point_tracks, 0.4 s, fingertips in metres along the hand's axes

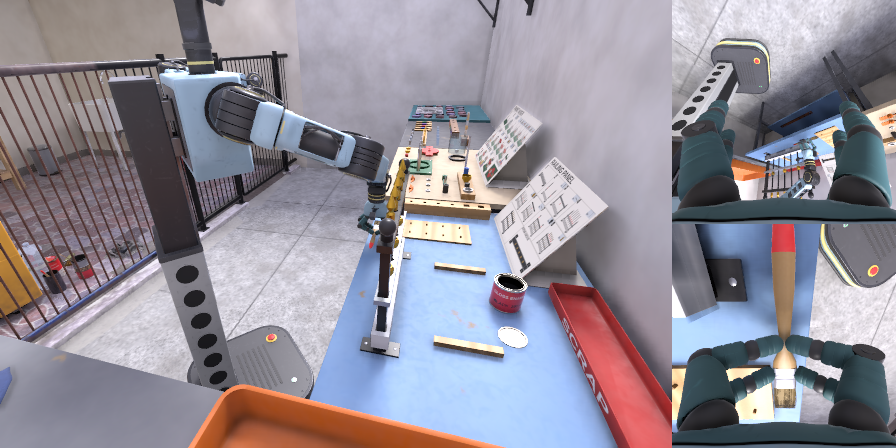R 141 37 1161, 3 88 47, -97 -10 24, 1, tips 19 -8 107, 19 9 107, -19 18 108, -19 -17 108. L -296 -377 1390, 23 96 15, 84 -27 46, 112, tips 18 66 131, 19 -66 131, -19 -66 131, -19 66 131. Base. Camera 618, -3 -88 -47
0: (375.5, 202.9, 1.104)
1: (377.4, 233.8, 1.159)
2: (371.6, 233.2, 1.164)
3 thumb: (0.019, -0.008, 0.107)
4 index: (0.019, 0.009, 0.107)
5 middle: (-0.019, 0.018, 0.108)
6 ring: (-0.019, -0.017, 0.108)
10: (258.4, 106.4, 1.372)
11: (280.0, 132.7, 1.421)
12: (251.0, 137.2, 1.360)
13 thumb: (0.018, 0.066, 0.131)
14 index: (0.019, -0.066, 0.131)
15 middle: (-0.019, -0.066, 0.131)
16 ring: (-0.019, 0.066, 0.131)
base: (0.000, 0.000, 0.000)

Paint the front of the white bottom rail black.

0: (374.7, 203.4, 1.098)
1: (376.5, 234.6, 1.152)
2: (371.0, 233.8, 1.158)
3 thumb: (0.019, 0.001, 0.100)
4 index: (0.019, -0.005, 0.095)
5 middle: (-0.019, 0.001, 0.094)
6 ring: (-0.019, 0.001, 0.093)
